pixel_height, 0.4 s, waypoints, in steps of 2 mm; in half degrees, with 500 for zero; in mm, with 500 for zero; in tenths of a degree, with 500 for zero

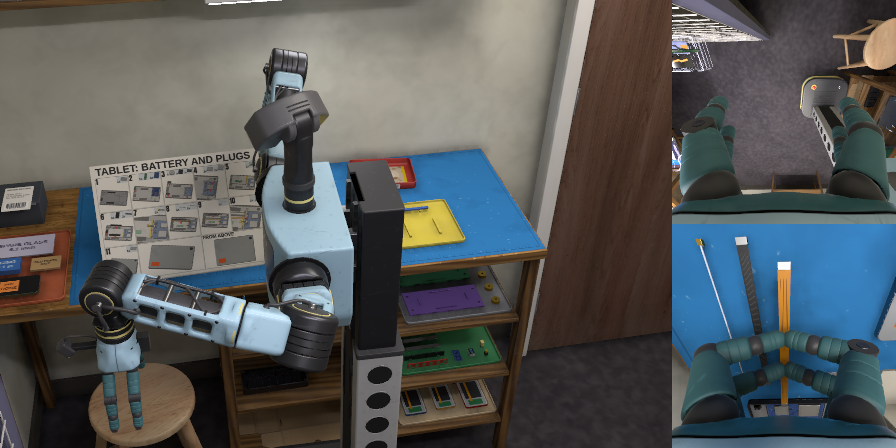R -171 1360 2046, 0 100 1, 14 0 -99, 0, tips 19 -6 108, 19 7 108, -19 7 108, -19 -6 108. L -336 1037 959, 0 100 0, -16 0 99, 112, tips 19 66 131, 19 -66 131, -19 -66 131, -19 66 131. Base. Camera 2227, 0 59 81, 100 -1 0

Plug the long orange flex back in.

R218194435500497500500t500503498i500495497m500496497r500505497 L126391595 B500500500
